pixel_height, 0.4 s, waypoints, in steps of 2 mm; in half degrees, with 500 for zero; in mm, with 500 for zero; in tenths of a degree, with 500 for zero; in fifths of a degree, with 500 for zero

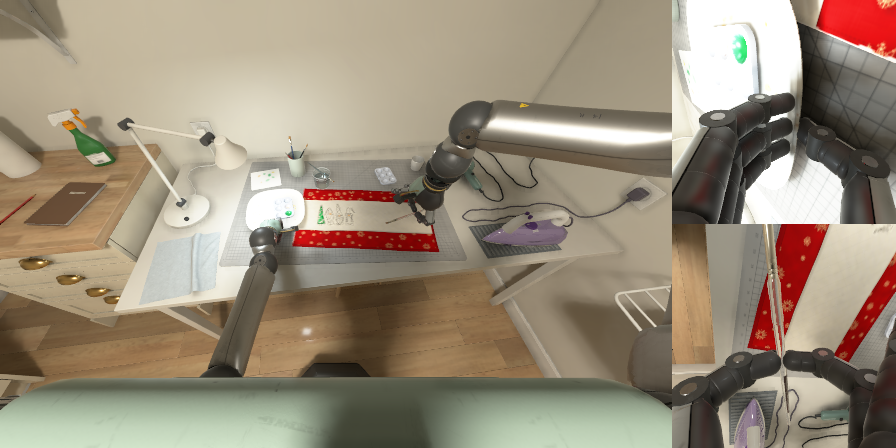R 234 506 435, 0 98 22, -35 -20 91, 1, tips 0 -12 129, 23 92 138, 0 7 130, -23 91 138. L -238 704 525, -12 70 70, 10 71 -69, 0, tips 0 17 143, 23 -1 144, 0 0 145, -23 0 145. Base. Head 0 52. Camera 1487, 0 79 61, 100 0 0

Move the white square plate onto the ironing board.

R414212490500500500499t500502499i500501499m500495497r500501500 L274226397531500504500t500483492i500507497m500508496r500513493 B500500501 E499500
